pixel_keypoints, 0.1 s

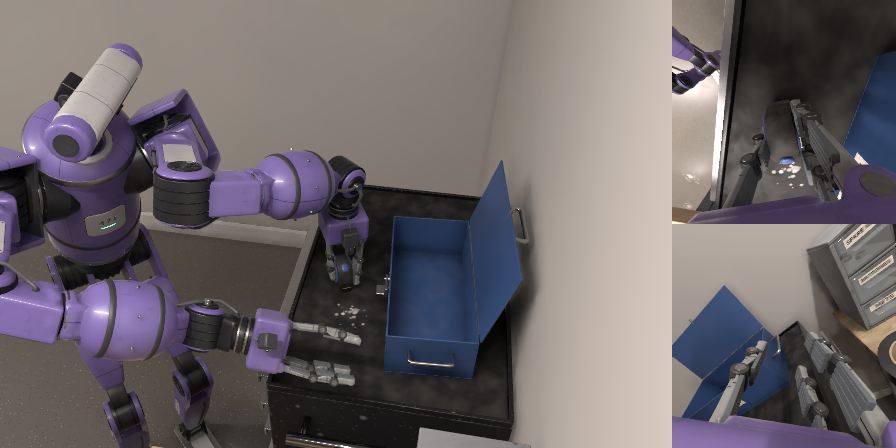R 15 228 1086, 97 23 13, -23 97 4, 50. L 14 100 1395, 0 78 63, 96 -17 22, 32. Camera 1955, 0 -78 -63

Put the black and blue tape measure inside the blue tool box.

R440674500512666500503724500 L506503500513563499497568501
